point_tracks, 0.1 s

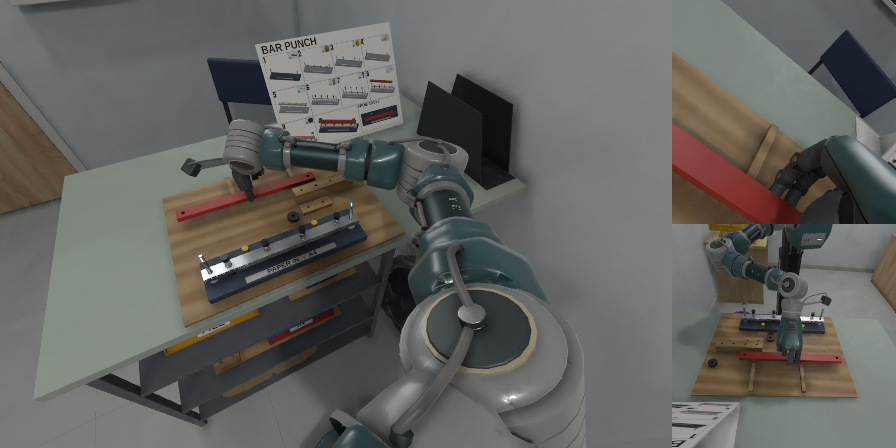R -217 -78 728, 0 65 76, -43 -69 59, 22, tips 15 28 124, 24 64 126, 5 65 125, -10 42 56, -22 41 51. Base. Camera 1348, 0 -65 -76
0: (234.4, 150.7, 0.637)
1: (249.4, 196.6, 0.716)
2: (245.1, 186.0, 0.741)
3: (0.015, 0.028, 0.124)
4: (0.024, 0.064, 0.126)
5: (0.005, 0.065, 0.125)
6: (-0.010, 0.042, 0.056)
7: (-0.022, 0.041, 0.051)
base: (0.000, 0.000, 0.000)

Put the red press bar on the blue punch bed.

0: (232.5, 144.7, 0.622)
1: (247.2, 190.3, 0.706)
2: (244.4, 183.4, 0.722)
3: (0.018, 0.057, 0.113)
4: (0.022, 0.047, 0.119)
5: (0.005, 0.050, 0.119)
6: (-0.010, 0.042, 0.057)
7: (-0.021, 0.041, 0.052)
